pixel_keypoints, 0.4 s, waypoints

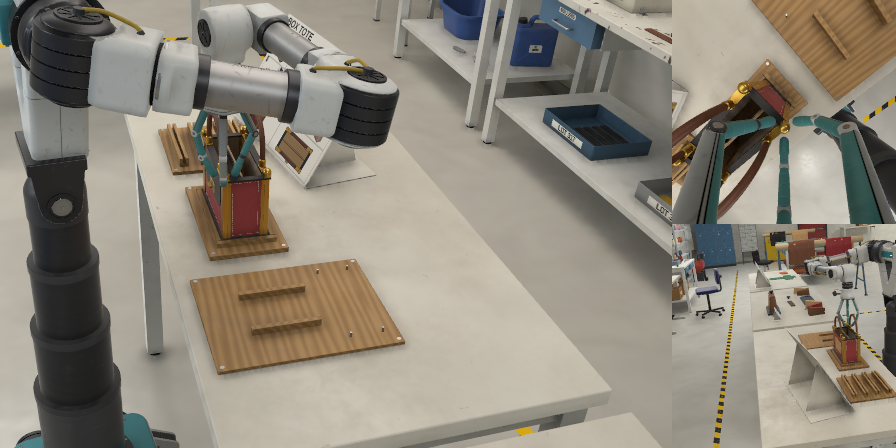R -212 -94 1547, -7 81 59, -82 29 -50, 31, tips 0 -22 199, 19 11 199, -18 11 199. Base. Camera 909, 8 -85 -53

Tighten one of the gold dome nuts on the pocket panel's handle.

R391326490401406490380415491t500501500i498499500m500499501 B500500500
